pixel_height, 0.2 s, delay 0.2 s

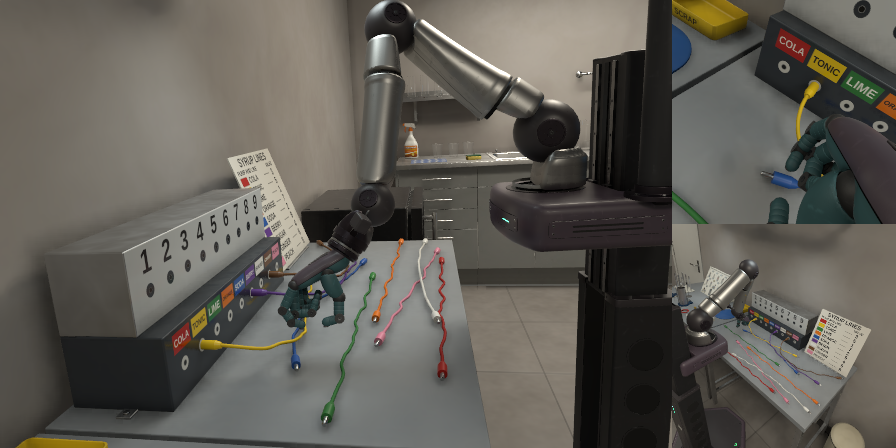R -60 348 777, 0 96 -29, -100 -1 -1, 15, tips 17 26 106, 17 68 108, 6 43 74, -10 40 66, -21 39 60. Base. Camera 416, -1 21 98, 100 7 0

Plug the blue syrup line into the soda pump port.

R297352021501485500501i500500499m500500500r500500500l500500500 B500500500
